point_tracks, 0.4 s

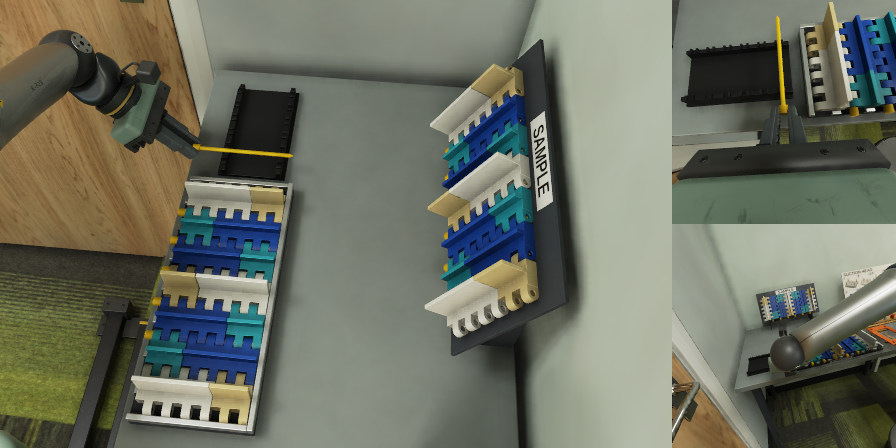R -231 -123 1055, 64 47 61, -10 84 -54, 10. Base. Camera 1695, 0 -54 -84
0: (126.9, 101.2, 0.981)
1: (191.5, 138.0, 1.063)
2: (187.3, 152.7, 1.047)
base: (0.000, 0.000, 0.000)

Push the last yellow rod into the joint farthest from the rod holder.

0: (87.2, 100.8, 0.933)
1: (157.3, 141.8, 1.012)
2: (154.1, 152.1, 1.001)
